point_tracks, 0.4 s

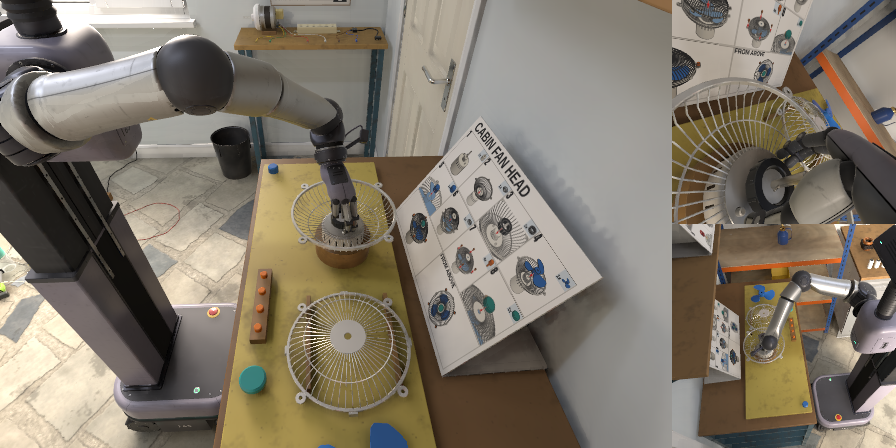R 16 -16 762, -1 72 70, 30 67 -68, 58, tips 12 4 105, 20 74 106, 5 75 106, -8 34 55. Base. Camera 630, 1 -72 -69
0: (344.8, 167.7, 0.678)
1: (337.3, 203.5, 0.788)
2: (349.1, 228.1, 0.735)
3: (0.012, 0.004, 0.105)
4: (0.020, 0.074, 0.106)
5: (0.005, 0.075, 0.106)
6: (-0.008, 0.034, 0.055)
base: (0.000, 0.000, 0.000)

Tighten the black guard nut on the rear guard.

0: (344.3, 167.4, 0.679)
1: (324.5, 211.5, 0.769)
2: (360.7, 218.9, 0.755)
